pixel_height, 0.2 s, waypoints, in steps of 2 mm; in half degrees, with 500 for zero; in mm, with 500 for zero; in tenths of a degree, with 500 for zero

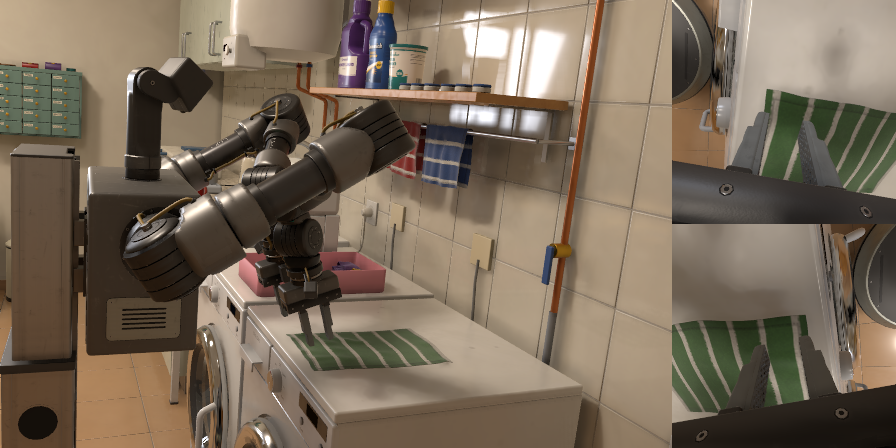R 5 455 1241, 27 96 11, -89 29 -35, 30. L -59 456 1407, 27 96 10, 89 -29 36, 30. Base. Camera 1375, 2 18 98, 100 -8 0

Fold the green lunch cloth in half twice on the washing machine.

R337323471502499510500 L307297471492501506500 B500500499
